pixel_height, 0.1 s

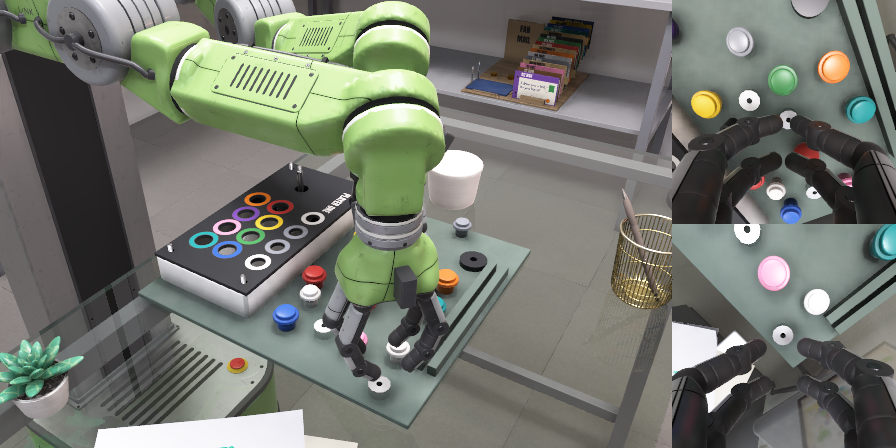R 39 473 479, 0 100 1, 96 0 29, 25, tips 18 -22 146, 18 19 146, -18 19 146, -18 -19 146. L 53 473 678, 0 100 1, 46 1 -89, 5, tips 18 12 145, 18 -9 145, -18 -9 145, -18 9 145. Base. Camera 551, -1 55 84, 100 2 0

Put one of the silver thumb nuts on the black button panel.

R386356076499505500504t500500500i500503501m500503501r500496501 L385243074499499499506t500502502i500495502m500495502r500505502 B500500500
